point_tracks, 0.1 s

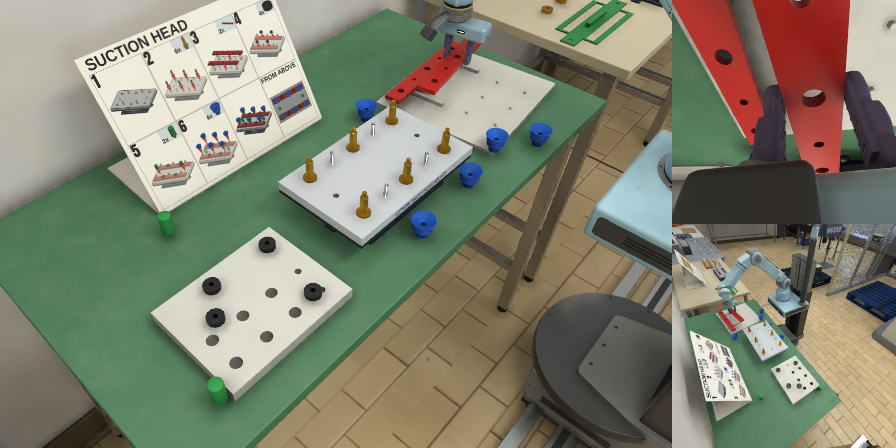R 256 -384 1282, 0 68 73, 84 39 -37, 38. Base. Camera 769, 0 -68 -73
0: (456.9, 0.8, 1.194)
1: (437.1, 48.9, 1.292)
2: (460.5, 56.1, 1.271)
base: (0.000, 0.000, 0.000)

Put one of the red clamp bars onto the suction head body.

0: (464.2, 2.4, 1.153)
1: (450.7, 54.8, 1.243)
2: (459.9, 56.8, 1.237)
